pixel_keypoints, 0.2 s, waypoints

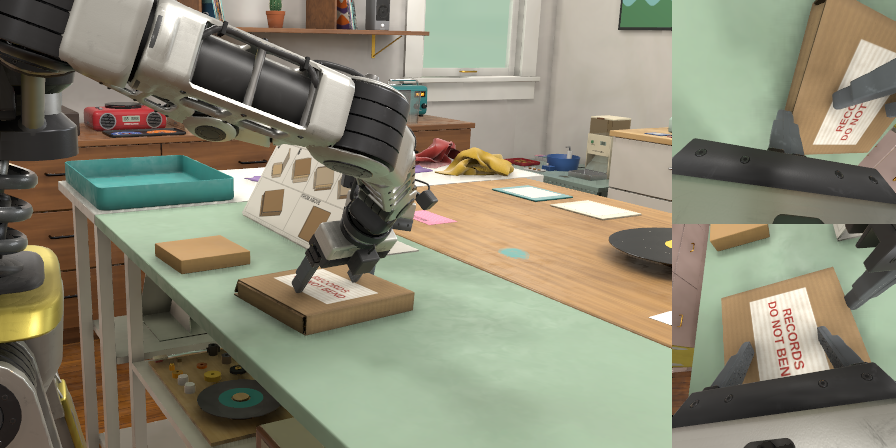R -12 81 1191, -39 59 71, 83 -11 55, 90. L 50 73 1290, -21 97 9, -79 -11 -61, 0. Base. Camera 402, 2 -97 -23

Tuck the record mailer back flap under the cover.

R522523503459603501521586502 L549463505522567498533570501 B500500500
